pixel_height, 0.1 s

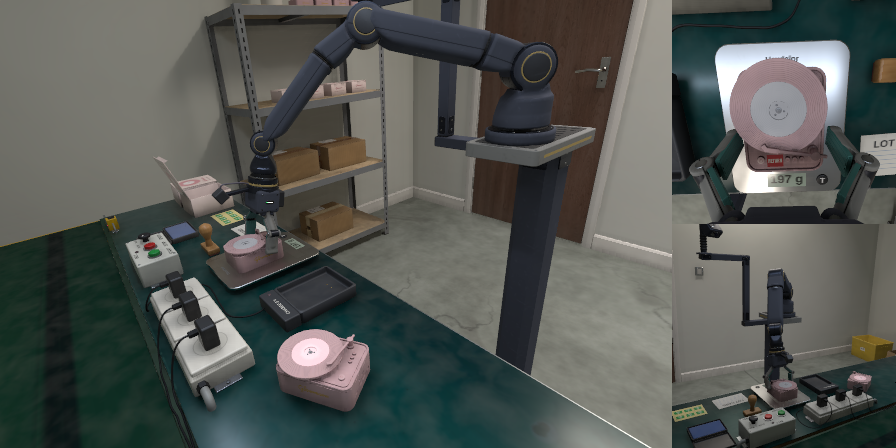R -203 360 726, -18 98 -12, -60 -1 80, 96. Camera 407, -3 41 91, 100 8 0

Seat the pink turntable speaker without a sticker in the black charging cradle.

R259245046500500500500
